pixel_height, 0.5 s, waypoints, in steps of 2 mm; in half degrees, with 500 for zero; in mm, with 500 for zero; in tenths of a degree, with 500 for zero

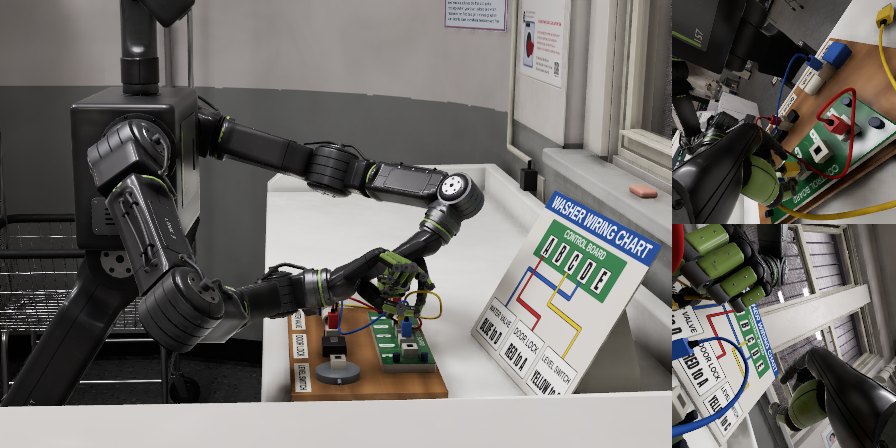R 131 474 1593, 86 36 -37, 49 -79 36, 17, tips 15 24 125, 16 69 126, 6 44 74, -10 40 66, -22 39 60. L 117 547 1756, 2 93 -36, 100 0 6, 17, tips 15 -24 124, 15 -69 126, 6 -44 74, -10 -40 66, -21 -39 60. Base. Camera 1478, 0 22 98, 100 0 0

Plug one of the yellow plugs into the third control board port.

R418295502t500500500i500501500m500500500r500500500l500500500 L402309466500500500493t500496500i500506500m500500500r500500500l500500500 B500500500
